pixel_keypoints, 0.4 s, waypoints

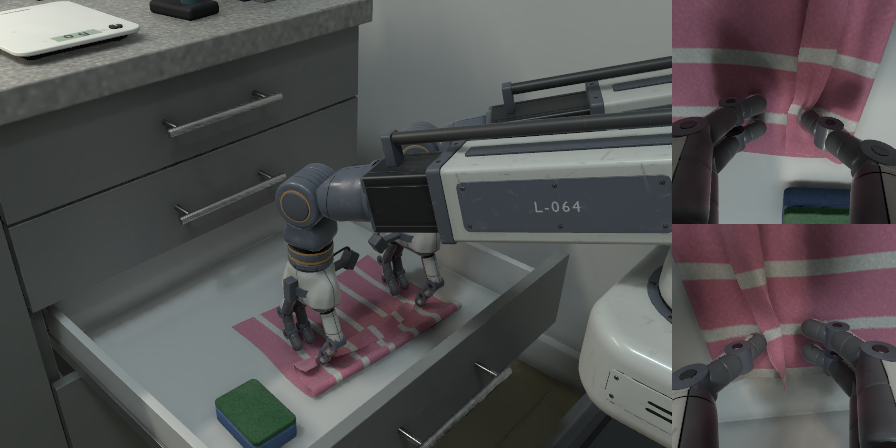R 117 105 1078, 0 86 52, -64 -39 66, 28, tips 0 -23 145, 12 22 146, -12 22 146. L -32 173 967, 0 86 52, 65 39 -65, 28, tips 0 23 145, 12 -22 147, -12 -22 146. Camera 667, 0 -86 -51

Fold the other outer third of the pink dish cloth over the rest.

R543466545550570543531550542t500500500i500500500m500500500 L439535549454648545433622546t500500500i500500500m500500500
